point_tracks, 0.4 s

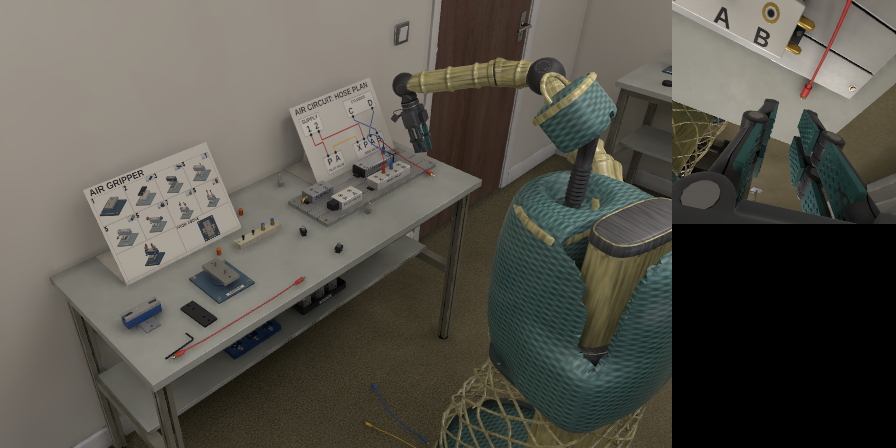R 315 -284 2289, 32 88 36, 57 -48 66, 24. Base. Camera 2029, 0 -82 -57
0: (412.5, 113.8, 2.246)
1: (418.8, 147.2, 2.275)
2: (424.6, 142.3, 2.304)
base: (0.000, 0.000, 0.000)

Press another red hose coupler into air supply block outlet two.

0: (411.5, 128.1, 2.318)
1: (424.4, 158.7, 2.326)
2: (429.7, 153.8, 2.356)
